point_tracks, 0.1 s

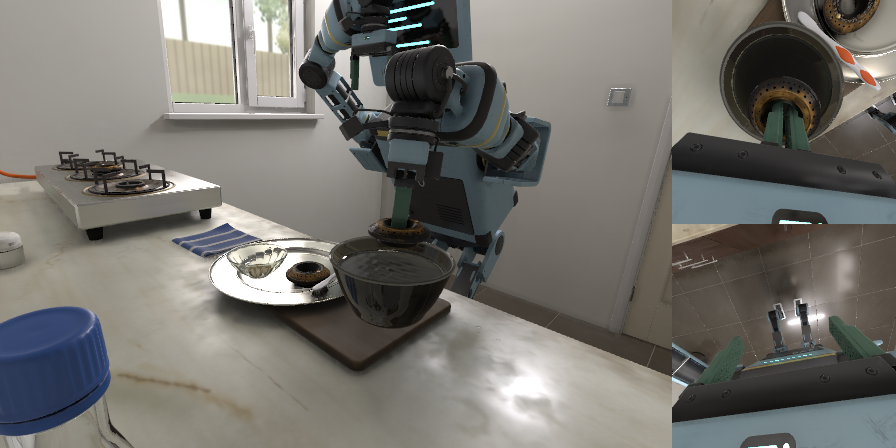R 92 -361 958, -2 96 29, -69 -23 69, 110. L 88 8 525, -11 98 16, 20 -14 97, 6. Camera 299, 2 -96 -29
0: (372.9, 32.3, 0.922)
1: (390.5, 82.7, 0.913)
2: (352.7, 84.5, 1.003)
10: (409.4, 143.1, 0.506)
11: (397.5, 227.5, 0.537)
12: (396.9, 230.3, 0.513)

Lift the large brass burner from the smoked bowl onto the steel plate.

10: (401.9, 141.9, 0.515)
11: (391.1, 224.7, 0.550)
12: (389.8, 228.1, 0.519)
